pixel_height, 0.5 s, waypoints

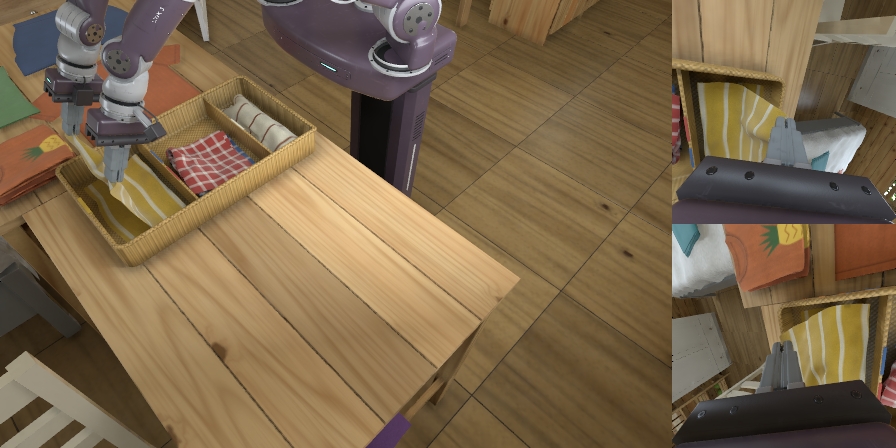R -568 640 753, -40 88 -26, 62 47 62, 3. L -420 619 596, -35 88 -33, -63 -48 -61, 2. Base. Camera 831, 0 79 61, 100 1 0

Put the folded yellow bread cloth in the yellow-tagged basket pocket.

R057160130495500505501 L097210150495500505498 B500500500
